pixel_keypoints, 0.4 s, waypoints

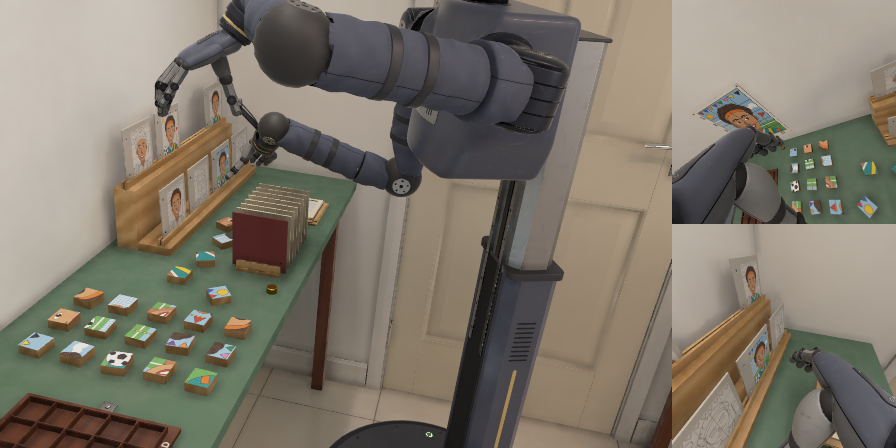R -246 -142 1582, -62 64 46, 23 -41 88, 96, tips 15 -25 116, 21 119 116, 4 120 117, -13 120 113, -28 114 95. L -227 -195 1052, -8 90 42, 98 1 17, 96, tips 15 12 123, 21 -106 124, 4 -106 125, -13 -107 122, -28 -104 102. Base. Camera 1470, 8 -90 -42

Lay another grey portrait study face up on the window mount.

R418386481368418472387397474t500500500i500500500m500500500r500500500l500502497 L364216500 B500500500
